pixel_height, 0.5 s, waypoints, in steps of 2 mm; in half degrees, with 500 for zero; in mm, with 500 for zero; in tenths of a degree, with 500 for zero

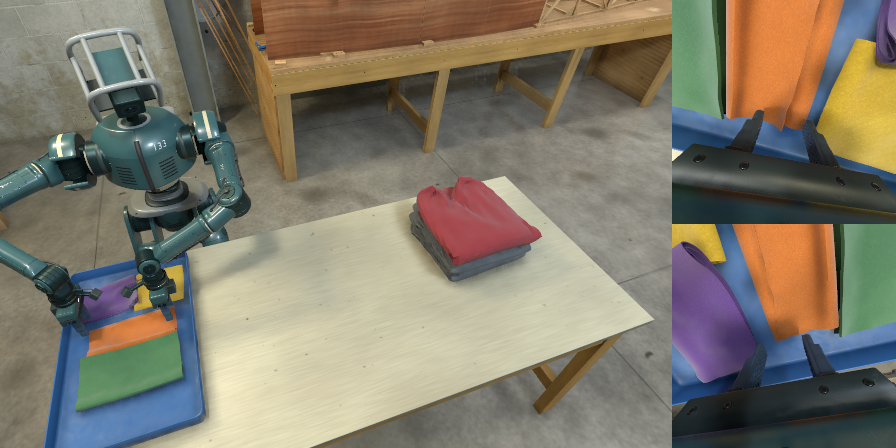R -754 1070 659, 1 100 -4, 33 -4 -94, 50. L -534 1103 734, 3 99 -11, -33 11 94, 55. Base. Camera 1938, 0 70 71, 100 0 0

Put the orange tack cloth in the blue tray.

R084323434 L168310414501500500500 B500500500
